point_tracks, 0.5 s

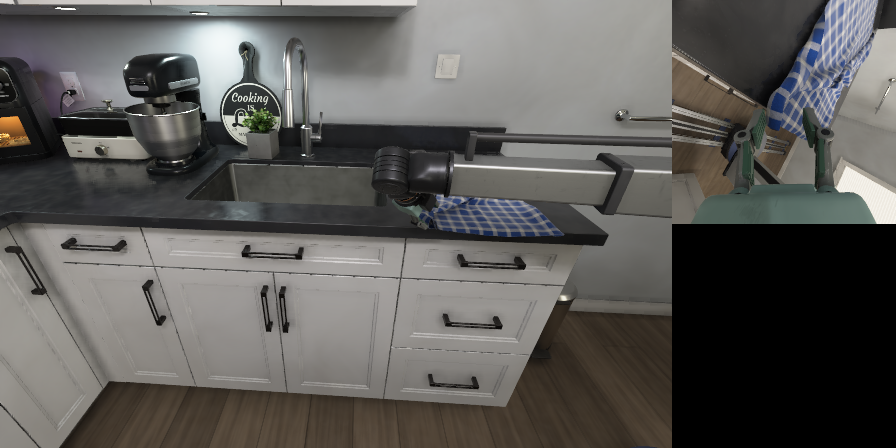R 223 -25 766, 52 32 79, 48 -88 4, 48. Base. Camera 1314, 1 -87 -50
0: (409.8, 193.2, 0.671)
1: (419.7, 224.9, 0.764)
2: (432.8, 200.4, 0.767)
base: (0.000, 0.000, 0.000)

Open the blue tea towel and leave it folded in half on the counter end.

0: (409.7, 183.6, 0.657)
1: (419.8, 217.1, 0.750)
2: (433.1, 192.2, 0.753)
